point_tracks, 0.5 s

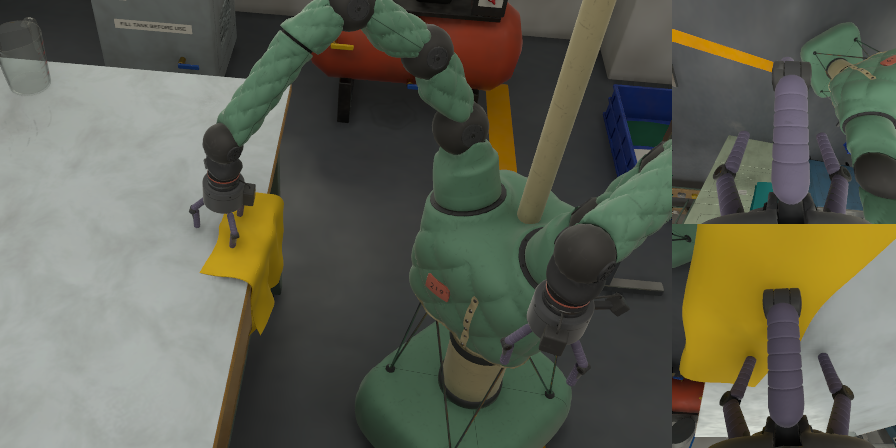R -237 12 1616, -10 67 73, -57 57 -60, 100. L 311 203 1165, -4 68 74, -64 -58 50, 102. Camera 2027, 4 -68 -73
0: (222.7, 188.7, 1.528)
1: (241.3, 212.8, 1.652)
2: (203.9, 245.3, 1.580)
10: (559.2, 309.3, 1.077)
11: (508.9, 329.9, 1.196)
12: (571.0, 383.4, 1.135)

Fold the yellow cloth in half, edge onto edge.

0: (232.8, 190.8, 1.530)
1: (251.1, 214.8, 1.654)
2: (213.8, 247.1, 1.582)
10: (559.1, 309.2, 1.077)
11: (508.8, 329.8, 1.196)
12: (570.9, 383.3, 1.135)
